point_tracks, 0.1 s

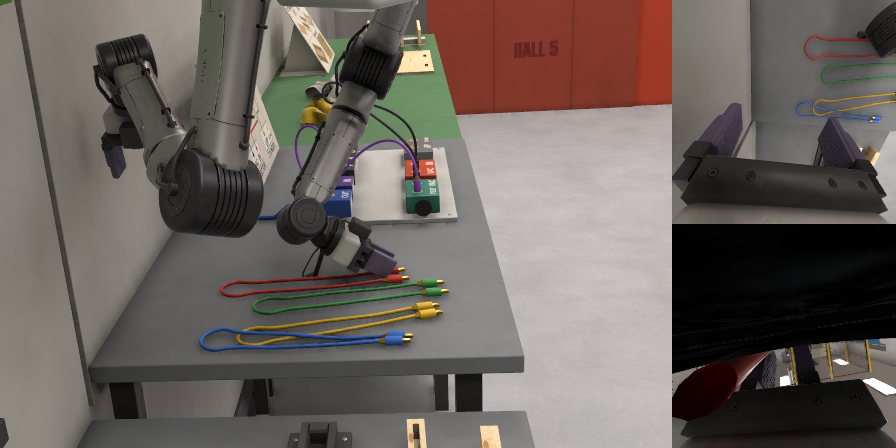R 89 71 1622, 87 44 24, -9 -35 93, 24. L -288 -91 1401, 8 82 57, 99 0 -15, 94. Base. Camera 665, -6 -93 -35
0: (326.4, 233.5, 1.592)
1: (386.0, 267.2, 1.601)
2: (382.6, 257.7, 1.642)
10: (133.3, 95.2, 1.333)
11: (184.8, 164.4, 1.392)
12: (114.6, 164.9, 1.409)
base: (0.000, 0.000, 0.000)

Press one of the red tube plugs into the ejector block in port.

0: (326.7, 233.6, 1.592)
1: (385.1, 265.0, 1.613)
2: (383.6, 260.7, 1.631)
10: (133.1, 95.2, 1.333)
11: (184.6, 164.4, 1.392)
12: (114.3, 165.0, 1.409)
